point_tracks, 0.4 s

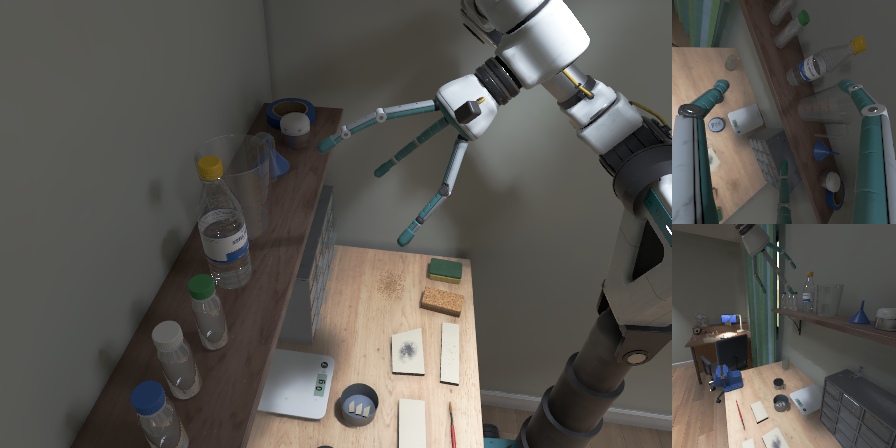R 50 -56 707, -72 59 37, -45 -80 39, 175, tips 0 -96 200, 83 48 200, -83 48 200. Base. Camera 1089, 0 -75 -66
0: (435.3, 130.5, 0.663)
1: (403.6, 239.0, 0.669)
2: (339.1, 135.5, 0.744)
3: (0.000, -0.096, 0.200)
4: (0.083, 0.048, 0.200)
5: (-0.083, 0.048, 0.200)
base: (0.000, 0.000, 0.000)

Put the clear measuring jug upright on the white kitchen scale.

0: (365.4, 80.5, 0.664)
1: (355.6, 192.2, 0.694)
2: (270.2, 98.6, 0.730)
